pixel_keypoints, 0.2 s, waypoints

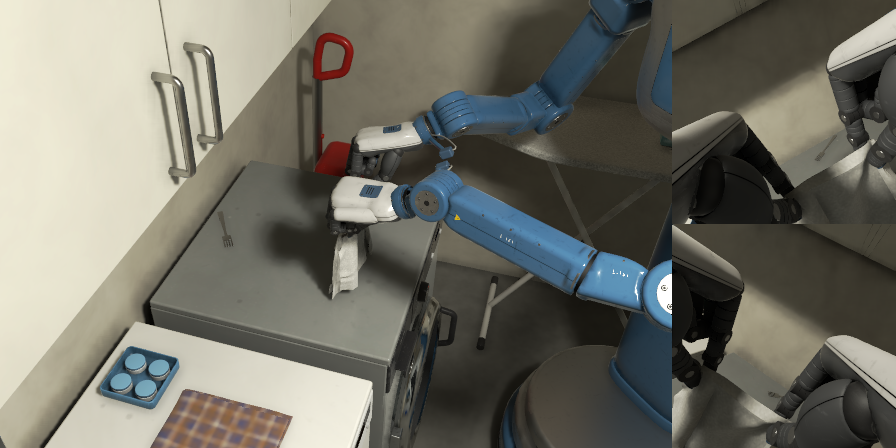R 49 -72 1630, -36 79 50, -93 -34 -13, 0, tips 21 53 178, 25 73 179, 9 64 89, -14 62 79, -31 60 72. L 18 5 1534, -27 53 80, 88 47 -1, 0, tips 21 -53 178, 24 -74 179, 9 -64 89, -14 -61 79, -31 -60 71. Camera 2044, 0 -77 -64

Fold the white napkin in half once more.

R534377500522449500511445499t503530489i504471488m500500500r499500500l501500500 L524448500514502498503496498t502477492i503523491m500500500r500499500l500500500
